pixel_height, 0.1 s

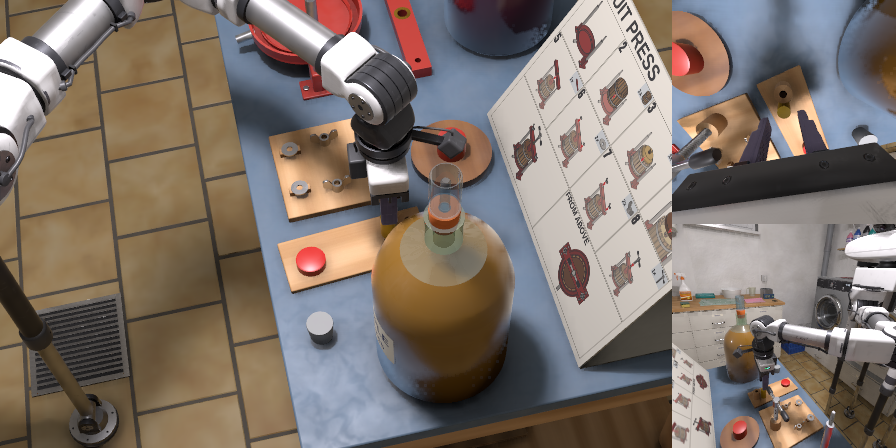R -14 1198 838, 0 100 0, 9 0 -100, 37. Camera 1280, -6 83 56, 100 7 0

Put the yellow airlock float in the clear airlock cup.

R386205071500500500501
